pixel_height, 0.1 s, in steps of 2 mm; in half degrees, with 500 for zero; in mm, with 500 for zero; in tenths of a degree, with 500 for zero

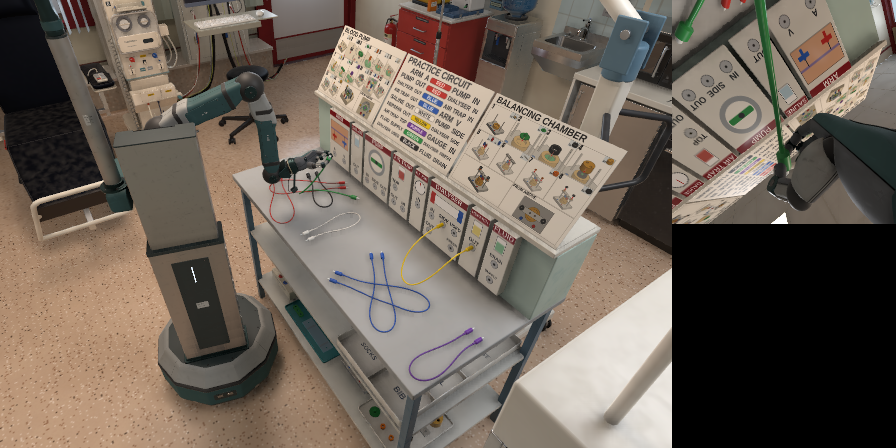R -21 888 1459, 87 -27 -42, 39 -15 91, 4, tips 18 32 106, 19 59 108, 7 44 63. Base. Camera 1978, 0 64 77, 100 0 0

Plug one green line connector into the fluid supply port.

R328145571487503489496t501516490i503481487m500500500 B500500500
